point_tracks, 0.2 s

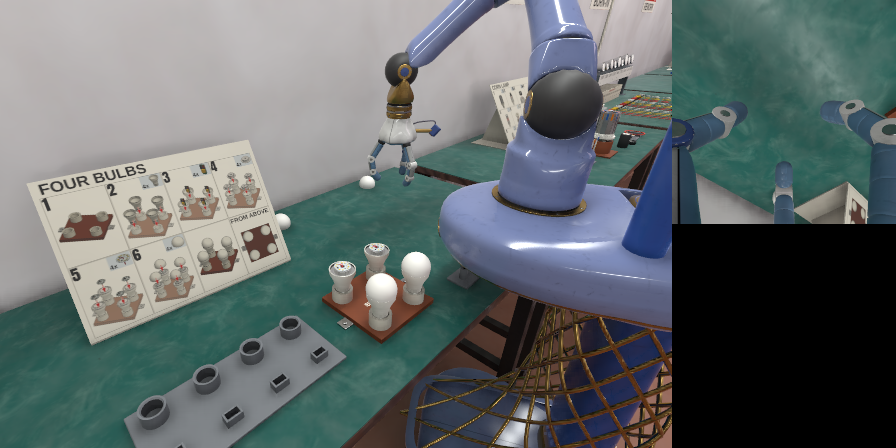R 153 -126 944, 2 88 47, -54 41 -74, 73, tips 0 -45 146, 39 22 146, -38 22 146. Base. Camera 491, -2 -88 -47
0: (397.0, 127.7, 0.888)
1: (401.6, 169.0, 0.979)
2: (386.4, 180.1, 0.910)
3: (0.000, -0.045, 0.146)
4: (0.039, 0.022, 0.146)
5: (-0.038, 0.022, 0.146)
base: (0.000, 0.000, 0.000)

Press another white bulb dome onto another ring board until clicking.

0: (378.0, 132.6, 0.896)
1: (384.0, 173.0, 0.988)
2: (368.1, 184.5, 0.918)
5: (-0.039, 0.022, 0.146)
